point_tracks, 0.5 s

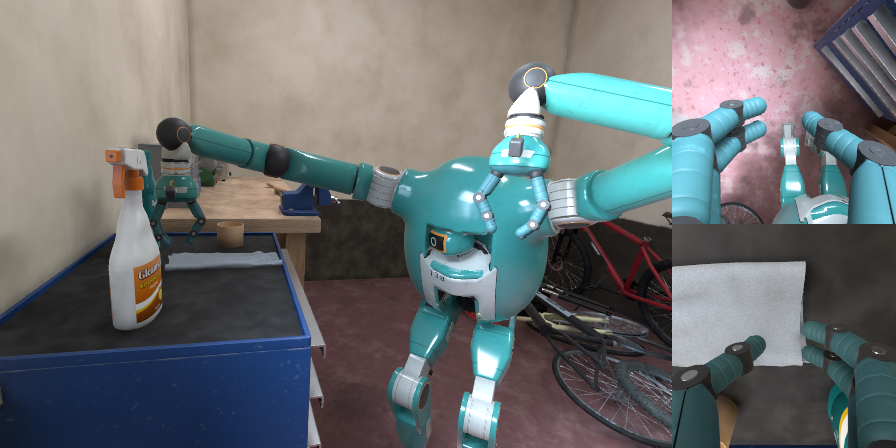R -363 34 882, -4 98 21, -96 2 -28, 31, tips 0 -25 145, 12 23 147, -12 23 147. L 284 4 633, -16 99 2, -83 -15 54, 30, tips 0 24 145, 12 -23 147, -12 -23 147. Camera 289, 5 -98 -20
0: (175.5, 185.7, 0.857)
1: (189.4, 237.2, 0.889)
2: (165.6, 237.8, 0.875)
3: (0.000, -0.025, 0.145)
4: (0.012, 0.023, 0.147)
5: (-0.012, 0.023, 0.147)
10: (518.9, 153.8, 0.630)
11: (490.4, 223.3, 0.646)
12: (522.8, 228.0, 0.619)
13: (0.000, 0.024, 0.145)
14: (0.012, -0.023, 0.147)
15: (-0.012, -0.023, 0.147)

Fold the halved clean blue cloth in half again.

0: (179.5, 203.5, 0.867)
1: (193.3, 253.8, 0.899)
2: (169.6, 254.7, 0.884)
5: (-0.012, 0.024, 0.147)
10: (518.9, 153.8, 0.630)
11: (490.5, 223.3, 0.646)
12: (522.7, 228.0, 0.619)
13: (0.000, 0.024, 0.146)
